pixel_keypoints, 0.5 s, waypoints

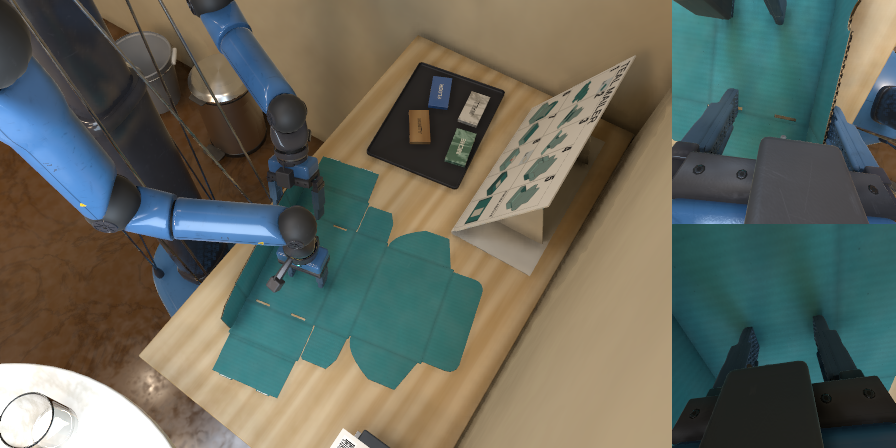R -62 110 1189, 4 47 88, 92 33 -22, 60. L -82 -37 1199, 6 79 60, -90 -23 38, 92. Base. Camera 1912, -4 -47 -88

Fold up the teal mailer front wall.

R465544510452568509488588509 L445420497429468507471488520 B500500500
